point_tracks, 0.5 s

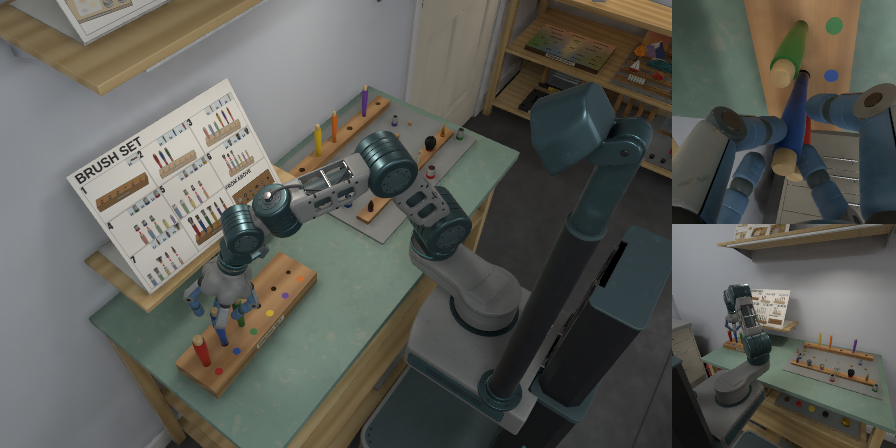R -251 187 1182, -31 68 67, 11 72 -68, 17, tips 0 -10 157, 37 0 157, 0 26 158, -37 0 158. Base. Camera 1184, 0 -65 -76
0: (227.3, 276.0, 1.102)
1: (217.6, 303.4, 1.195)
2: (217.0, 317.8, 1.170)
3: (0.000, -0.010, 0.157)
4: (0.037, 0.000, 0.157)
5: (0.000, 0.026, 0.158)
6: (-0.037, 0.000, 0.158)
base: (0.000, 0.000, 0.000)

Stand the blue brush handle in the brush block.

0: (227.7, 278.9, 1.108)
1: (218.0, 308.7, 1.196)
2: (217.6, 317.5, 1.181)
3: (0.000, -0.001, 0.151)
4: (0.037, 0.000, 0.158)
5: (0.000, 0.014, 0.153)
